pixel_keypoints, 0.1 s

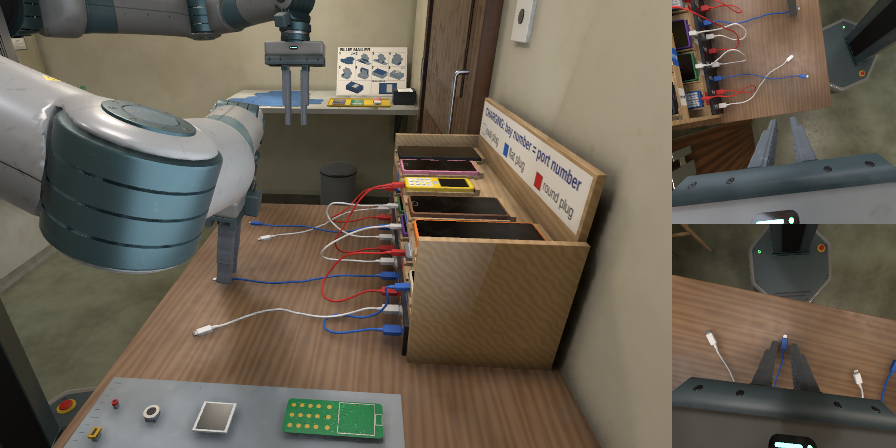R -192 83 716, -18 88 44, 3 -45 89, 24. L -92 -240 937, -1 97 25, -100 -4 8, 24. Camera 416, 0 -89 -45

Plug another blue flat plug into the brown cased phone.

R395480502388580502394560502
